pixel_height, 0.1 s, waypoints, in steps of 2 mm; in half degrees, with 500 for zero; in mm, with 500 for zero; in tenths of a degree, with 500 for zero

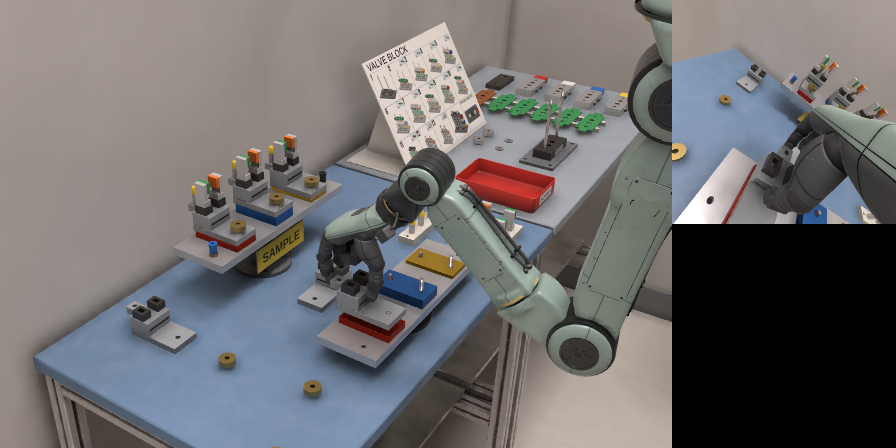R 27 784 1162, 0 100 0, -82 0 57, 42, tips 19 14 149, 19 96 150, 8 54 76, -13 51 68. Base. Camera 1763, 0 50 87, 100 0 0

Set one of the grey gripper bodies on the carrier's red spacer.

R350288484500500500484t502527496i503473495m500499501r500500500 B501500500
